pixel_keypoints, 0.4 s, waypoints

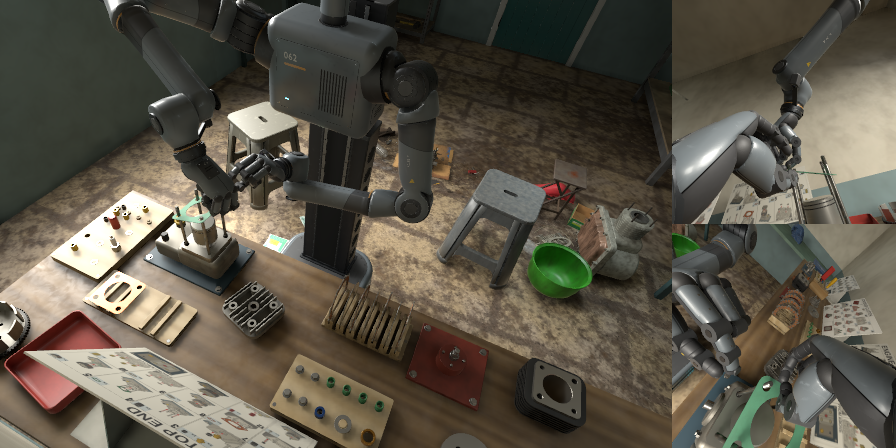R -266 -32 895, -23 69 69, 84 50 -21, 0, tips 17 39 106, 24 51 109, 6 45 68, -13 41 60. L -244 -95 953, -69 63 -37, -13 39 91, 11, tips 17 -26 123, 25 -64 125, 6 -43 75, -13 -40 67. Base. Camera 832, 9 -69 -72

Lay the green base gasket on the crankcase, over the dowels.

R383416500t501501500i500496497m500500499r500500500 L427407502390452501387440495t499499501i500499500m500500499r500500500 B500500500
